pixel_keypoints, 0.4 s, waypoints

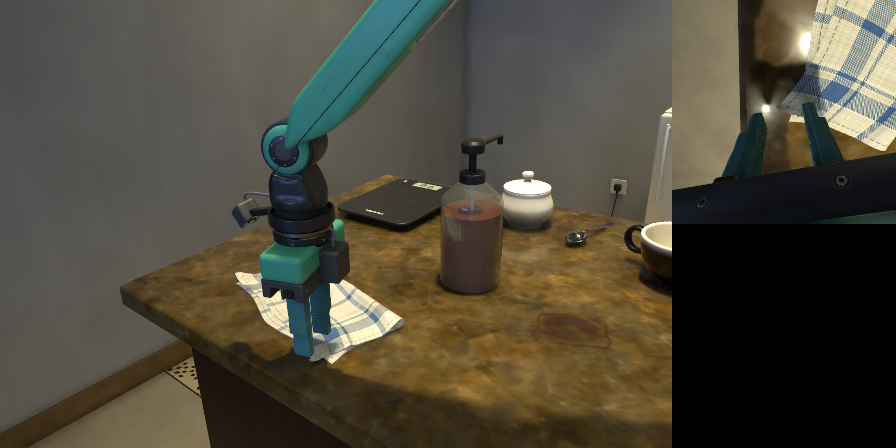R -26 124 629, 6 93 37, 40 -37 84, 35. Camera 1386, -7 -93 -37

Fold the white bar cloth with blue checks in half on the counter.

R469543520468699525486667512
